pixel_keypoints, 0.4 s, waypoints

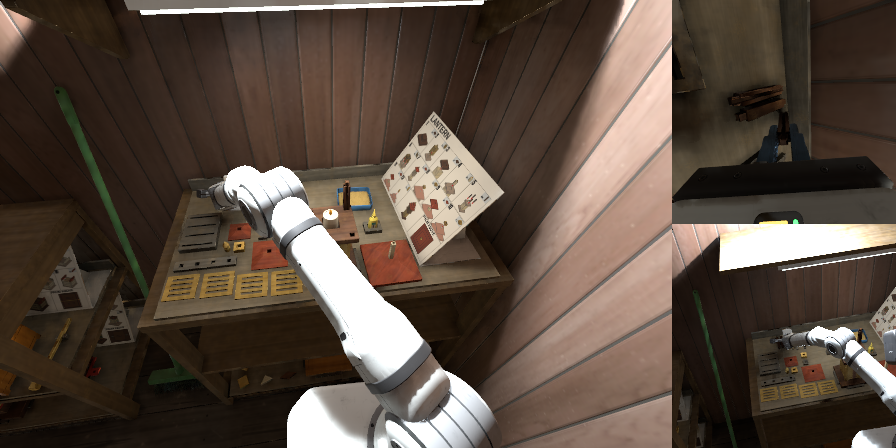R -328 -116 1018, -11 -17 98, -8 -98 -18, 16. Head -6 46. Camera 722, 0 -69 -72

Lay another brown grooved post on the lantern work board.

R397454501406455500405444502 E500500
